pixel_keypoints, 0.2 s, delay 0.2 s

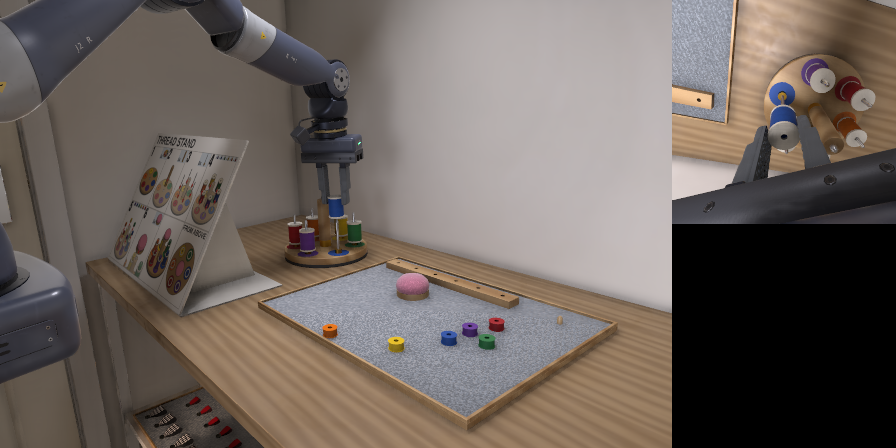R -1 -52 1008, 8 95 31, -93 -5 38, 30. Base. Camera 333, -5 -97 -25

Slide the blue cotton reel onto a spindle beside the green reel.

R494372499509464500489463498 B500500500
